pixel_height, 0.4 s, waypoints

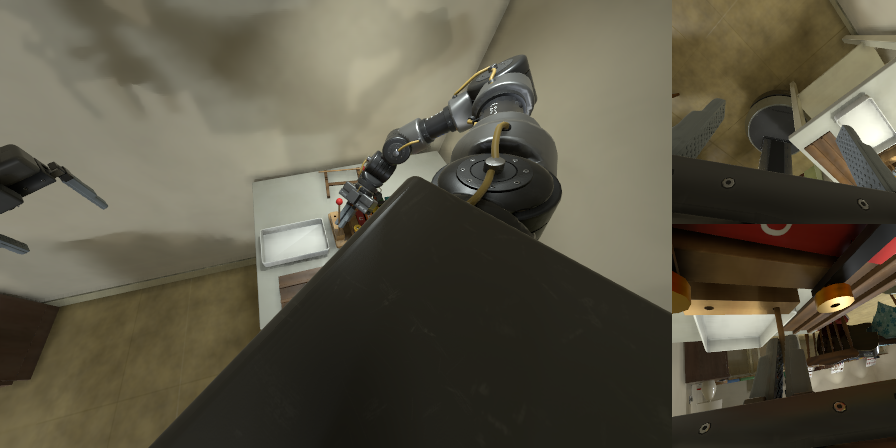R 14 599 389, -56 63 -53, 69 1 -72, 5. L -473 322 209, 0 100 0, 66 0 75, 110. Base. Head -49 57. Camera 695, 0 84 54, 100 0 0

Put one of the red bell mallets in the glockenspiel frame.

R340222095500500499515 L059221373 B500500500 E501500
